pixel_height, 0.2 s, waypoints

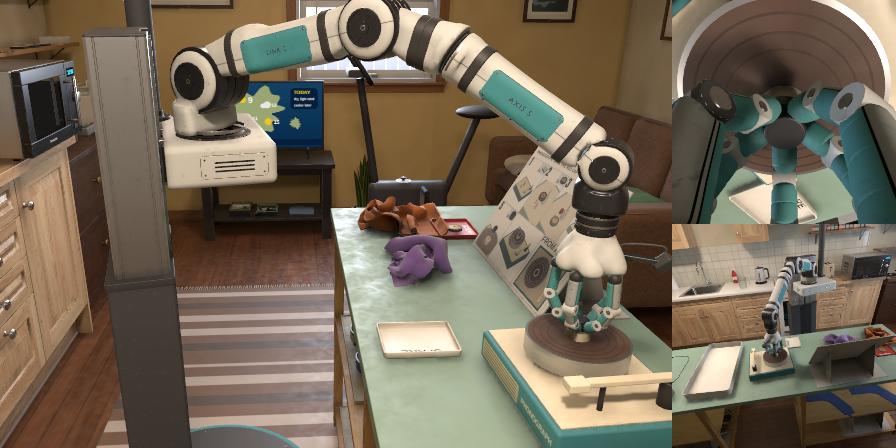R 388 452 838, 0 100 0, -99 0 -17, 20, tips 0 -17 145, 17 -5 145, 12 14 145, -10 14 145, -17 -6 145. Base. Camera 573, 0 33 94, 100 -1 0

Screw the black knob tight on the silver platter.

R580318123499546500485t500524483i466510473m476473472r521471471l533513472 B500500500
